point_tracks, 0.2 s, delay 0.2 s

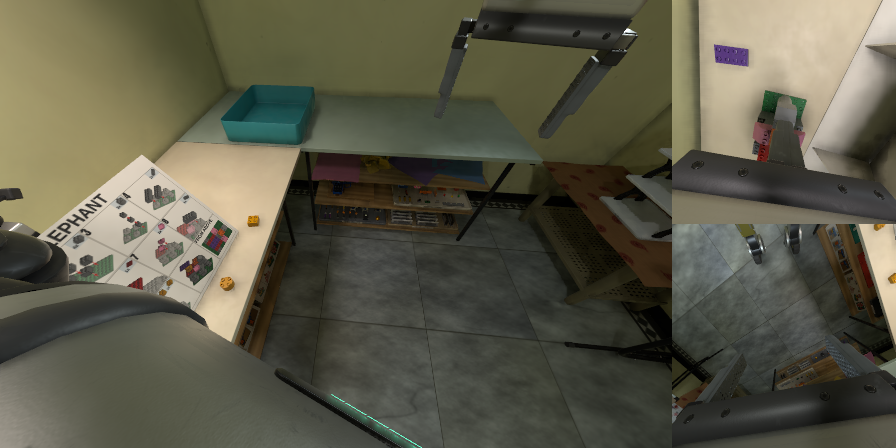R 192 -134 275, 0 64 77, -91 -32 27, 110. L -637 89 493, 0 64 76, 100 6 -4, 0. Base. Head 25 50. Camera 1344, 0 -64 -77
0: (570.6, -35.1, 0.183)
1: (553.8, 124.9, 0.257)
2: (437.2, 104.4, 0.293)
10: (-20.4, 229.3, 0.401)
11: (49.8, 263.6, 0.493)
12: (41.3, 263.0, 0.494)
base: (0.000, 0.000, 0.000)
head: (0.437, 0.873)

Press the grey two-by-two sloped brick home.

0: (570.6, -35.0, 0.183)
1: (553.8, 125.0, 0.257)
2: (437.3, 104.5, 0.293)
10: (-18.5, 235.7, 0.403)
11: (51.3, 268.6, 0.495)
12: (42.6, 268.0, 0.496)
base: (0.000, 0.000, 0.001)
